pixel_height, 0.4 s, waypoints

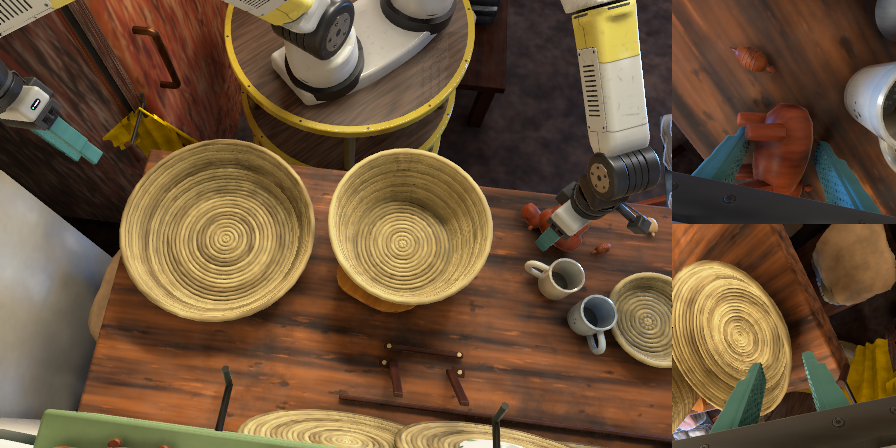R -424 827 441, 42 89 -17, -82 46 35, 42. L 418 1005 365, 0 100 0, -80 0 -60, 68. Camera 1022, 0 93 35, 100 0 0

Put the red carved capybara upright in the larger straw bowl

R082152195 L557231017500500500461
